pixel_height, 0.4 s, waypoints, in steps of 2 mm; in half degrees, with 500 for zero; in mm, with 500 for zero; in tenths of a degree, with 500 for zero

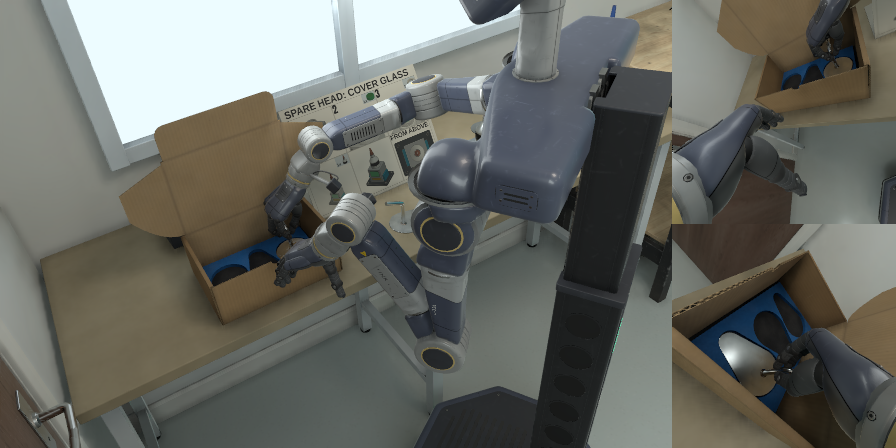R -214 898 1114, -6 98 20, -79 8 -61, 0, tips 15 39 124, 24 53 125, 6 55 125, -10 43 57, -22 41 51. L -130 810 837, 0 100 0, 86 0 -51, 96, tips 15 12 123, 21 -106 124, 4 -106 125, -13 -107 122, -28 -104 102. Base. Camera 1807, -7 62 78, 99 11 0

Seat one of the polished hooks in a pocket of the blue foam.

R287231455500500500527t500487501i500514500m500512500r500498509l501498508 L314282499 B500500500
